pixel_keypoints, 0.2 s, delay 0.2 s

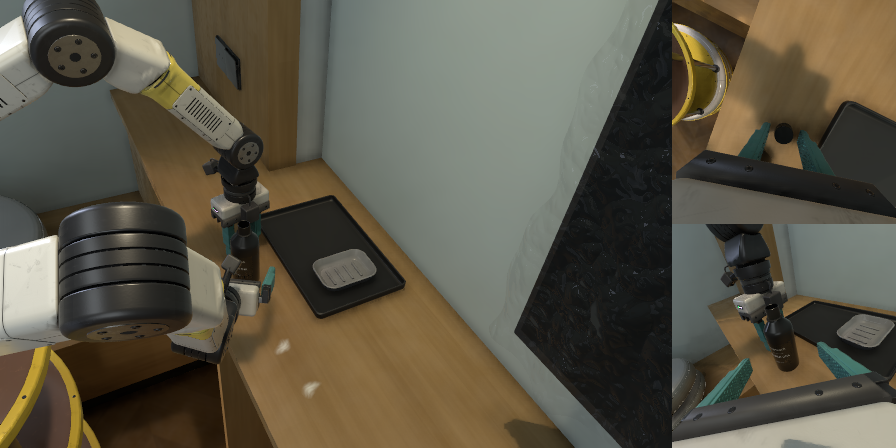R -183 89 1054, 3 -26 96, 99 10 0, 110. L -201 49 1202, -7 76 65, 76 -38 53, 48. Camera 849, 7 -76 -65

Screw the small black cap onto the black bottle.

L404471503415529497398541509
